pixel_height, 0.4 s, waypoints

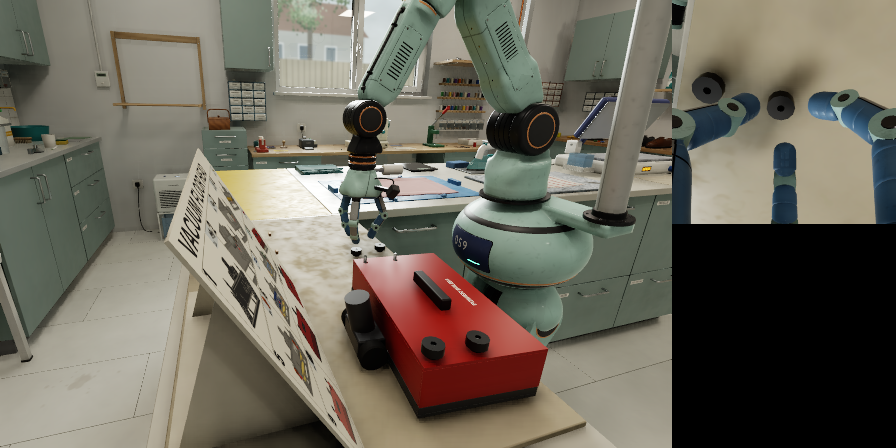R 59 284 757, 0 100 -1, -98 0 -21, 40, tips 0 -28 147, 24 14 147, -24 15 147. Base. Camera 353, 1 33 94, 100 -2 0

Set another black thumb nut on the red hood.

R356233061501490500501t500500500i501500500m499500500 B500500500
